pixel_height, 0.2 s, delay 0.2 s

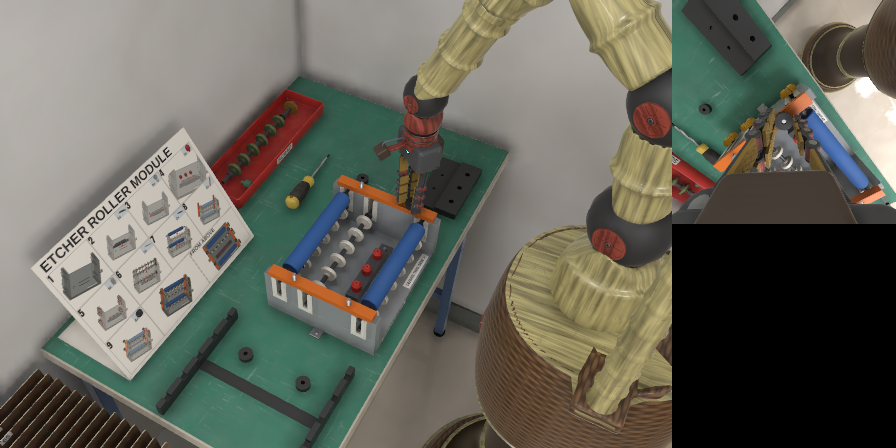R 164 1096 998, -1 100 -1, 40 0 -92, 28. Base. Camera 1232, 0 76 65, 100 0 0

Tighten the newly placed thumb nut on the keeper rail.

R411198136501502500516 B500500500
